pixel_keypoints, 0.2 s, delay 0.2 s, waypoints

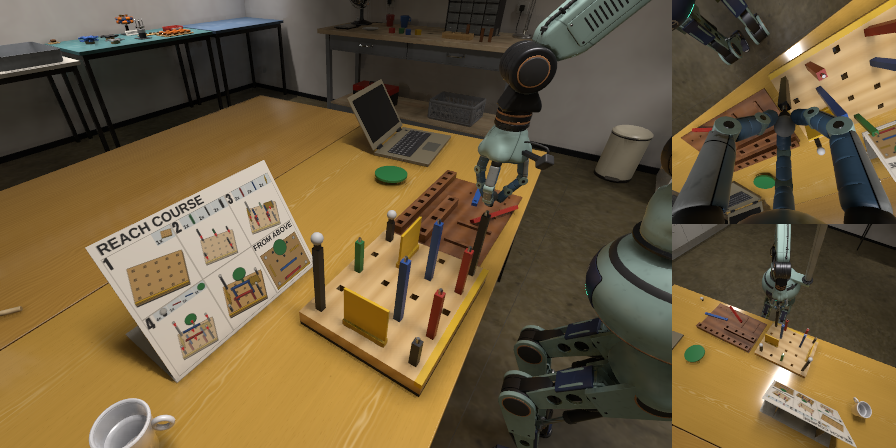R 324 -59 757, 2 82 58, -99 -5 10, 18, tips 0 -16 146, 15 8 146, -15 8 146. Base. Camera 1373, -1 -81 -58

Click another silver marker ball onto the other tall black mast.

R667380504659460506648460503t500511495i486492492m514493493 B500500500
